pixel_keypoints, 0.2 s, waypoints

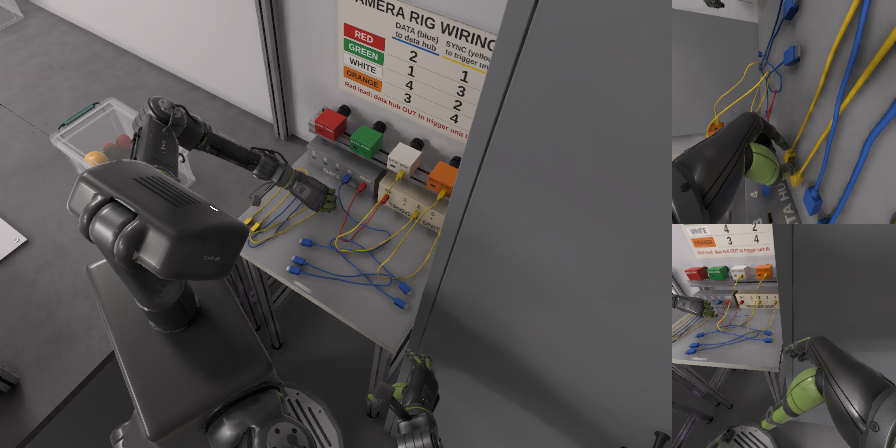R 111 299 953, -43 10 90, 71 -57 41, 96, tips 15 -12 123, 21 106 124, 4 106 125, -13 107 122, -28 104 102. L -19 -62 1364, 57 6 82, -61 -64 47, 9, tips 15 -30 124, 15 -64 125, 6 -43 75, -10 -40 66, -21 -39 59. Base. Camera 1085, -1 -58 -81

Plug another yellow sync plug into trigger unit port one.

R591742500 L466461503488461504496474501t500500500i500499500m500500500r500500500l500500501 B500500500
